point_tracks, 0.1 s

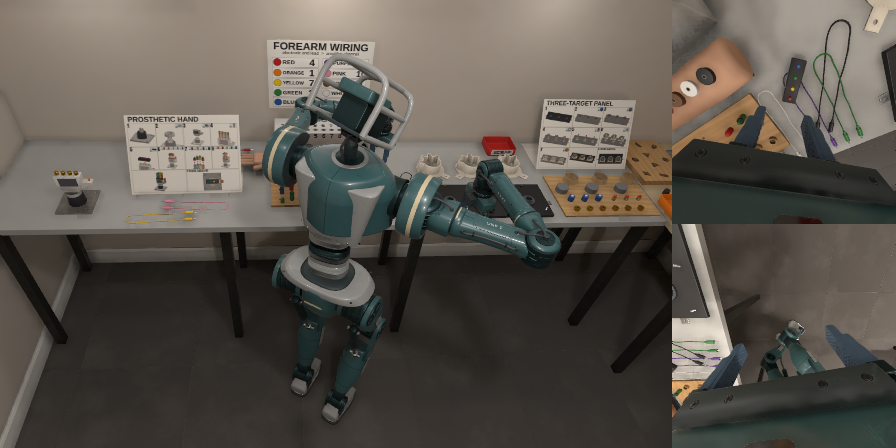R 444 -13 1609, -6 71 71, 30 69 -66, 110. L 169 -266 1967, -6 71 71, 77 49 -42, 50. Base. Camera 2120, 6 -71 -71
0: (481.1, 191.4, 1.524)
1: (461.8, 205.8, 1.652)
2: (480.9, 233.0, 1.566)
10: (381.3, 131.1, 1.882)
11: (384.6, 160.1, 1.952)
12: (370.4, 152.5, 1.982)
base: (0.000, 0.000, 0.000)

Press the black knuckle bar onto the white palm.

0: (481.0, 191.3, 1.524)
1: (461.8, 205.8, 1.652)
2: (480.9, 233.0, 1.566)
10: (381.2, 131.1, 1.883)
11: (384.5, 160.1, 1.953)
12: (370.3, 152.5, 1.982)
base: (0.014, -0.018, 0.000)
